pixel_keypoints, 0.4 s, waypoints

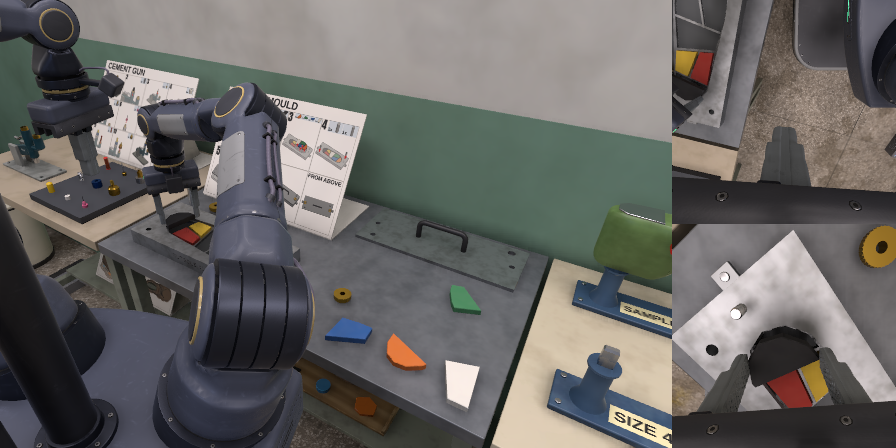R -361 -22 1019, -1 85 53, 90 -22 38, 64. L -414 -96 743, -2 85 53, -35 49 -80, 0. Base. Camera 1391, 1 -85 -53

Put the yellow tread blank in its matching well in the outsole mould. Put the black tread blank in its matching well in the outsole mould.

R335413501328489503360480499 L233308501249418498261410503 B500499500
